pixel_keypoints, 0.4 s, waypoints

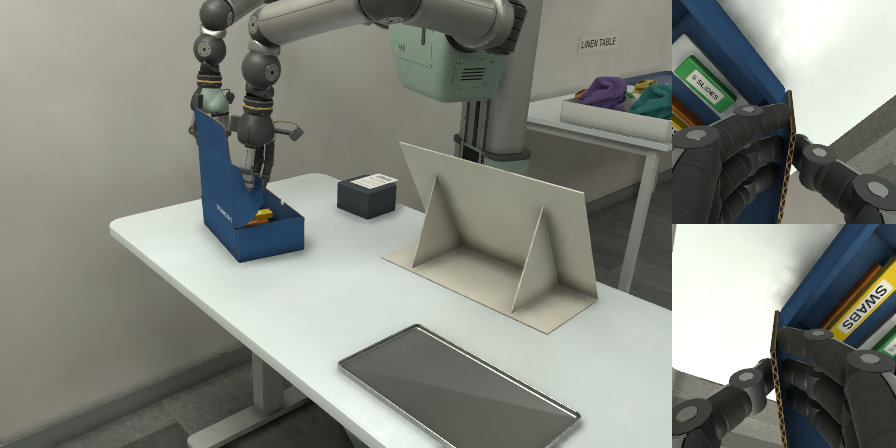R -313 -189 1523, -7 95 29, 93 17 -33, 0, tips 0 -10 145, 23 4 146, 0 5 147, -23 5 147. L -176 -90 1293, -13 91 39, -20 36 -91, 0, tips 0 9 145, 23 -4 145, 0 -6 146, -23 -7 146. Base. Camera 1361, 2 -92 -38

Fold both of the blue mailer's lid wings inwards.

R377312493373385496379387493t500522488i500491496m500487493r500486493 L420350508415435505416431506t500479488i500511495m500509496r500515493 B500500500
